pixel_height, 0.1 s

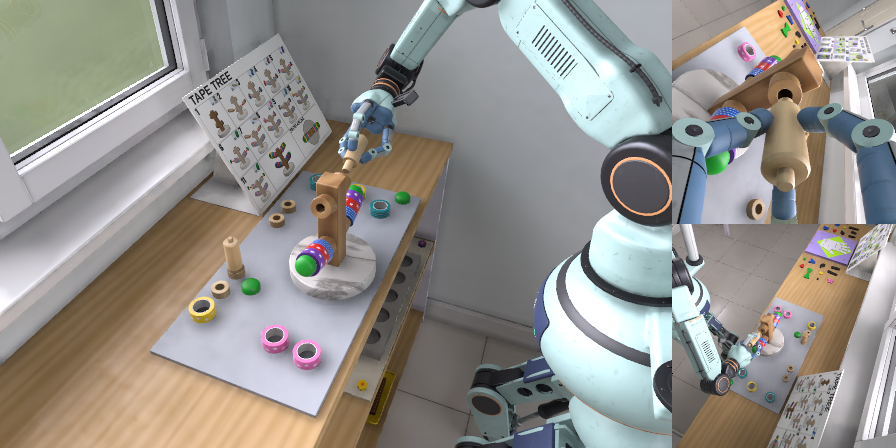R 33 493 819, -38 31 -87, -88 -42 23, 22, tips 0 -18 145, 17 10 146, -17 9 145. Base. Camera 708, 0 63 78, 100 1 0

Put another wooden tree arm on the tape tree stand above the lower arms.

R352157210502500499498t500528482i465478470m536481470
